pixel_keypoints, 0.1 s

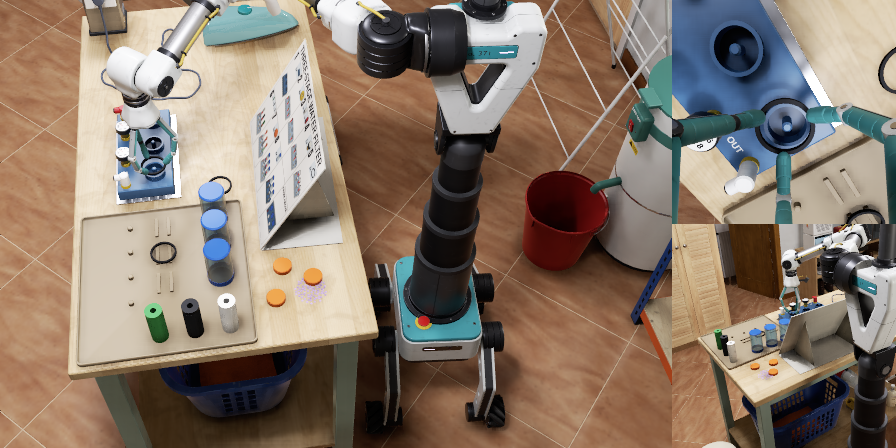R -441 -149 2000, -1 62 78, 61 63 -49, 45, tips 0 -27 199, 27 15 199, -26 14 199. Base. Camera 2414, 1 -62 -78

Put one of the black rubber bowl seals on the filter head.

R308356500312399499322418502t500509498i488494497m512493497 B500500500
